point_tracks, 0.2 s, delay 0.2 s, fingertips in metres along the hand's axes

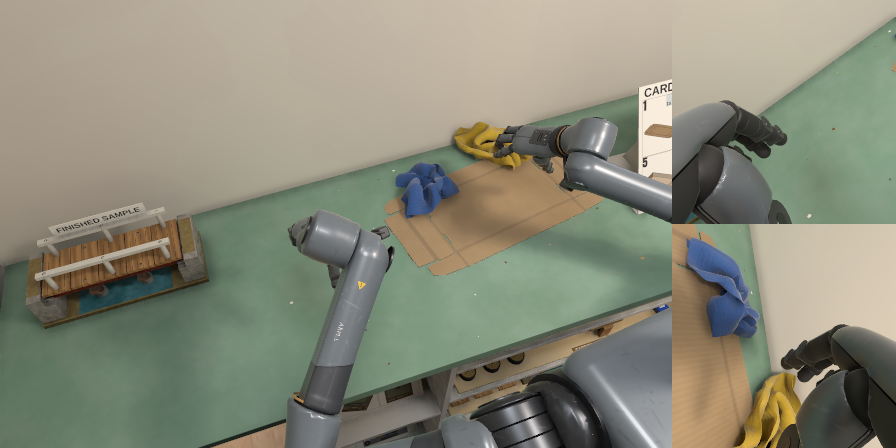R 431 -149 1231, 22 20 95, -87 -41 28, 96, tips 17 -13 122, 29 106 123, 6 107 125, -18 107 121. L -23 64 1002, 7 63 77, 38 70 -60, 96, tips 17 13 122, 29 -106 123, 6 -107 125, -18 -107 121. Camera 1027, -7 -63 -77
0: (529.8, 139.7, 1.116)
1: (547.8, 167.7, 1.214)
2: (498.8, 148.9, 1.247)
3 thumb: (0.017, -0.013, 0.122)
4 index: (0.029, 0.106, 0.123)
5 middle: (0.006, 0.107, 0.125)
6 ring: (-0.018, 0.107, 0.121)
10: (316.6, 216.1, 0.909)
11: (334.6, 281.0, 0.967)
12: (311.6, 235.1, 1.037)
13 thumb: (0.017, 0.013, 0.122)
14 index: (0.029, -0.106, 0.123)
15 middle: (0.006, -0.107, 0.125)
16 ring: (-0.018, -0.107, 0.121)

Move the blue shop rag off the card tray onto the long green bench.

0: (533.8, 130.4, 1.113)
1: (546.1, 179.8, 1.187)
2: (502.5, 153.3, 1.240)
10: (316.6, 216.2, 0.910)
11: (334.6, 281.2, 0.967)
12: (311.7, 235.3, 1.038)
